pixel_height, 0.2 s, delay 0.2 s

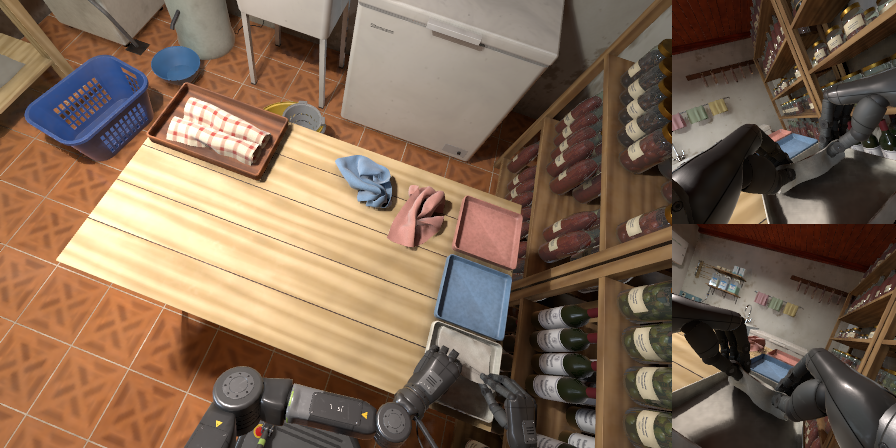R 426 795 -53, -20 74 64, 20 -61 77, 0, tips 17 38 125, 19 52 126, 4 48 126, -13 48 122, -27 49 109. L 352 795 -17, 60 75 27, -47 60 -65, 0, tips 17 -40 125, 20 -54 127, 4 -49 125, -13 -47 121, -27 -49 109. Base. Camera 858, 9 92 38, 100 -9 0

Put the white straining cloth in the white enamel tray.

R480389050494500502500t501525490i500482493m501493496r500501500l500500500 L447373051494500503500t500475489i500519492m500506497r500500500l500499500 B500500500
